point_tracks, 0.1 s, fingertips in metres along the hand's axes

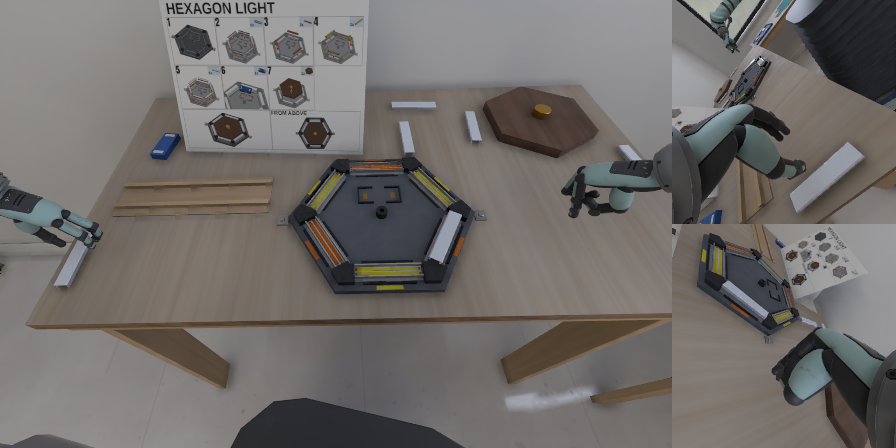R 375 -19 490, 4 59 81, -72 -55 43, 0, tips 18 37 67, 15 38 104, 5 37 62. L -445 30 533, 4 59 81, -100 3 3, 41, tips 13 -12 104, 18 -66 105, 3 -67 105. Base. Head 12 46. Camera 495, -3 -59 -81
0: (629.3, 151.5, 0.394)
1: (580.9, 214.1, 0.486)
2: (567.5, 207.4, 0.495)
3 thumb: (0.018, 0.037, 0.067)
4 index: (0.015, 0.038, 0.104)
5 middle: (0.005, 0.037, 0.062)
10: (12.9, 194.2, 0.436)
11: (56.5, 241.3, 0.534)
12: (91.6, 240.4, 0.532)
13 thumb: (0.013, -0.012, 0.104)
14 index: (0.018, -0.066, 0.105)
15 middle: (0.003, -0.067, 0.105)
base: (0.000, 0.000, 0.000)
head: (0.210, 0.802)

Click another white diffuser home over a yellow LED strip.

0: (629.4, 151.5, 0.394)
1: (580.9, 214.1, 0.486)
2: (567.5, 207.4, 0.495)
3 thumb: (0.018, 0.038, 0.068)
4 index: (0.015, 0.039, 0.105)
5 middle: (0.005, 0.036, 0.063)
10: (3.0, 200.8, 0.447)
11: (46.5, 246.2, 0.543)
12: (81.9, 244.7, 0.543)
13 thumb: (0.013, -0.013, 0.104)
